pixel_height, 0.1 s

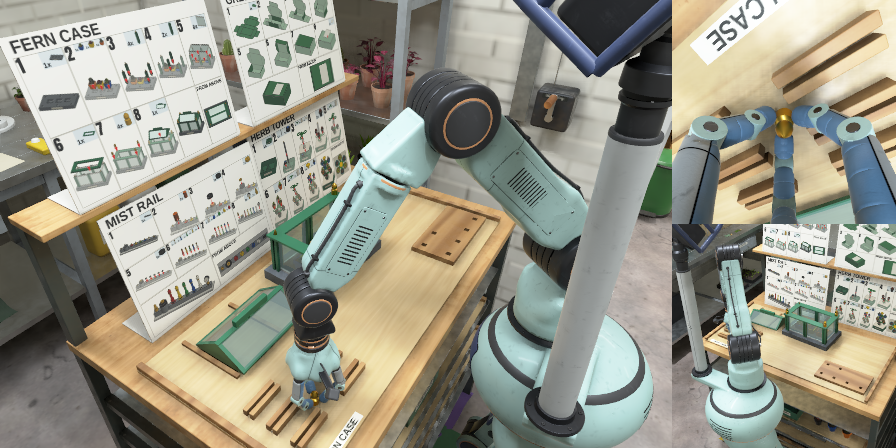R -39 780 562, 0 100 0, -99 0 12, 18, tips 0 -17 147, 15 8 147, -15 8 147. Base. Camera 810, 0 57 82, 100 0 0

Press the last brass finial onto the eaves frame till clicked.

R314394031500500500482t500505500i494497499m506497499
